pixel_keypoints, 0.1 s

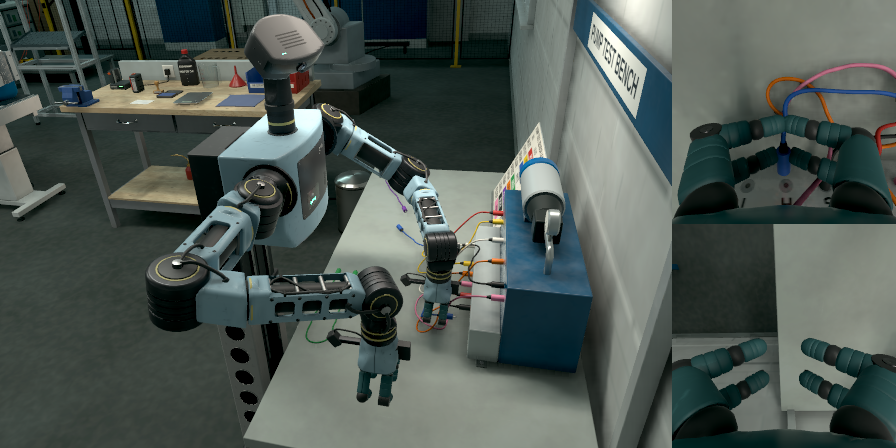R 80 301 937, 6 87 50, 27 -50 83, 29, tips 19 -22 109, 19 23 109, -19 23 109, -19 -23 109. L 254 242 1316, 5 86 51, 28 -50 82, 0, tips 19 5 108, 19 -5 108, -19 -12 108, -19 12 108. Base. Camera 917, -6 -86 -50

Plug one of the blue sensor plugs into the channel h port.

R542673500541765498546731502t500500499i500500500m500500500r500500500 L604587503602640502601648502t500487488i500518482m500520482r500480482 B500500500
